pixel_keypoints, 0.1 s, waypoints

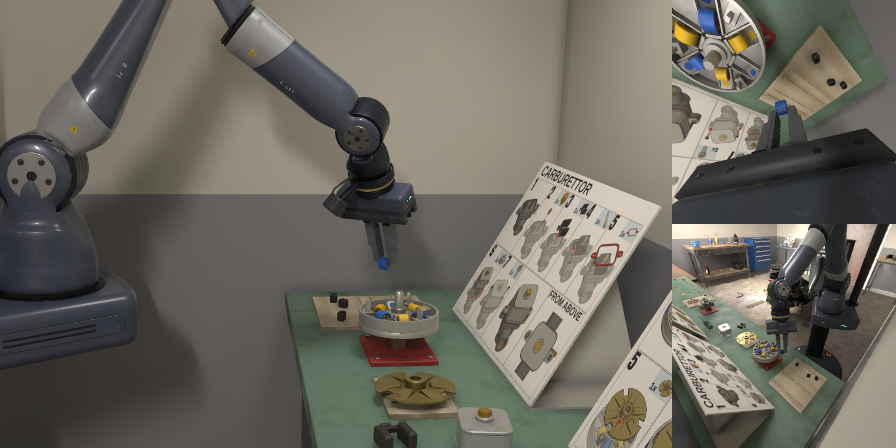R 78 46 1395, 18 84 52, -88 -10 46, 14. Camera 1276, 2 -98 -20

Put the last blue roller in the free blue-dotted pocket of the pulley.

R548451478561548486543546480
